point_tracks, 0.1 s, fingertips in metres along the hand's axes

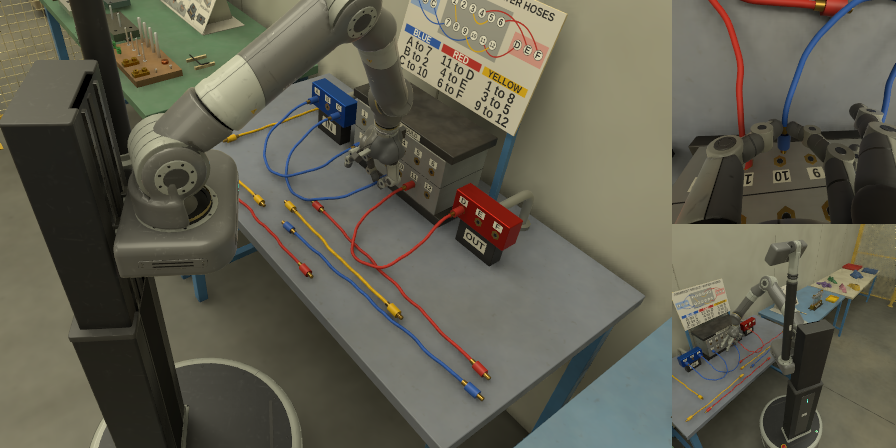R 114 -120 1542, -4 61 79, -59 -66 47, 3, tips 0 -14 175, 30 94 176, 0 13 176, -30 106 172. Base. Camera 1026, 5 -74 -67
0: (382.6, 145.4, 1.447)
1: (380.6, 180.5, 1.536)
2: (375.1, 175.0, 1.547)
3 thumb: (0.000, -0.014, 0.175)
4 index: (0.030, 0.094, 0.176)
5 middle: (0.000, 0.013, 0.176)
6 ring: (-0.030, 0.106, 0.172)
base: (0.000, 0.000, 0.000)

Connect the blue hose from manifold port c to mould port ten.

0: (382.6, 145.4, 1.447)
1: (380.2, 180.1, 1.537)
2: (375.5, 175.4, 1.547)
3 thumb: (0.000, 0.013, 0.161)
5 middle: (0.000, -0.025, 0.154)
6 ring: (-0.030, 0.108, 0.171)
